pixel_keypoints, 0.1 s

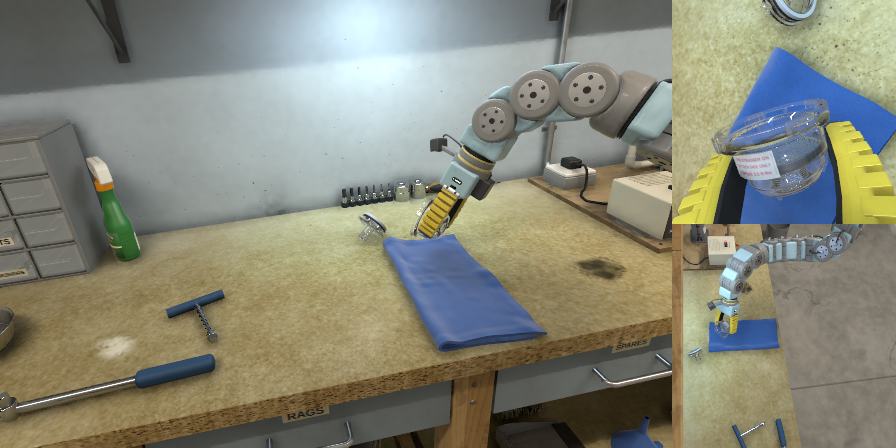R 188 6 804, -37 79 49, 58 -22 79, 63. Base. Camera 444, -8 -90 -43

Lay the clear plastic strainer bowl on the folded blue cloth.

R637433467594523471609509465 B500500500
